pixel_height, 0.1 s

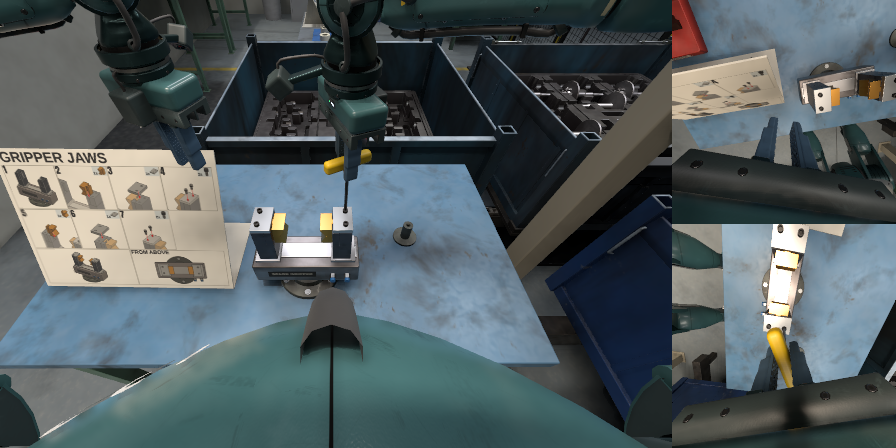R 17 271 336, 0 100 0, -39 0 92, 17. L -220 253 336, 0 100 0, 91 0 -41, 18. Base. Head -1 51. Camera 568, 0 77 63, 100 0 0

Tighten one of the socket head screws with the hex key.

R347167297499495499483 L189157315 B500500500 E500500
